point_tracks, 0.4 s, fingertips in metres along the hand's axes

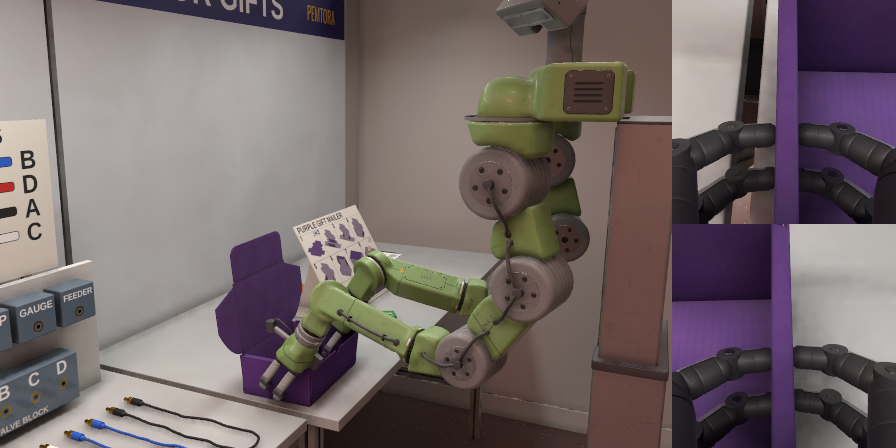R -34 307 1600, -48 79 37, 40 -18 90, 8, tips 18 -12 127, 18 12 129, -18 12 129, -18 -12 126. L -128 351 1386, -46 80 39, 42 -19 89, 11, tips 19 15 128, 18 -12 126, -18 -12 127, -18 13 127. Base. Camera 635, 0 -98 -20
0: (345.1, 312.4, 1.555)
1: (318.7, 350.9, 1.587)
2: (323.6, 346.9, 1.613)
3 thumb: (0.018, -0.012, 0.127)
4 index: (0.018, 0.012, 0.129)
5 middle: (-0.018, 0.012, 0.129)
6 ring: (-0.018, -0.012, 0.126)
10: (299.6, 348.3, 1.339)
11: (278.1, 386.4, 1.399)
12: (270.7, 392.5, 1.372)
13 thumb: (0.019, 0.015, 0.128)
14 index: (0.018, -0.012, 0.126)
15 middle: (-0.018, -0.012, 0.127)
16 ring: (-0.018, 0.013, 0.127)
base: (0.000, 0.000, 0.000)

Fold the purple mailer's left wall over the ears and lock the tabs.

0: (345.5, 316.4, 1.555)
1: (318.6, 355.0, 1.586)
2: (324.2, 350.3, 1.615)
3 thumb: (0.018, -0.014, 0.128)
4 index: (0.018, 0.013, 0.129)
5 middle: (-0.018, 0.013, 0.129)
6 ring: (-0.018, -0.012, 0.127)
10: (301.0, 352.1, 1.341)
11: (277.9, 389.9, 1.399)
12: (271.3, 395.4, 1.374)
13 thumb: (0.019, 0.014, 0.127)
14 index: (0.018, -0.010, 0.126)
15 middle: (-0.018, -0.008, 0.125)
16 ring: (-0.018, 0.006, 0.122)
